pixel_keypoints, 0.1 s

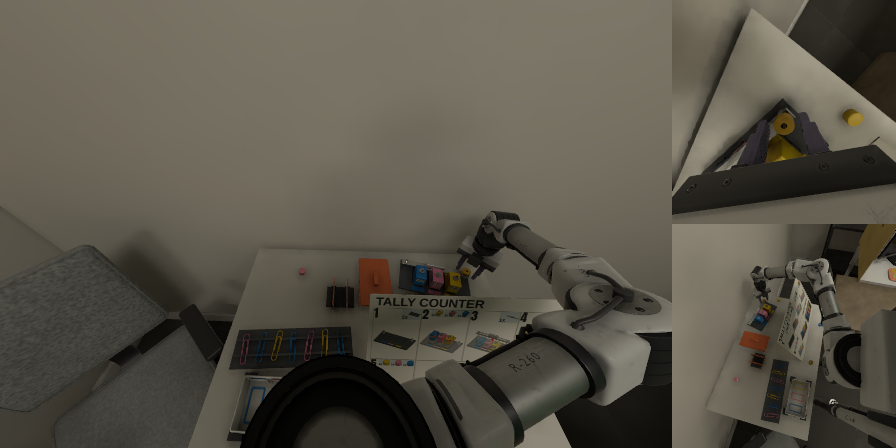R 442 158 756, 0 71 71, 70 50 -50, 42. Base. Camera 692, 0 -71 -71

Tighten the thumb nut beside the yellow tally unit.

R645536502625566489632572515 B500500500
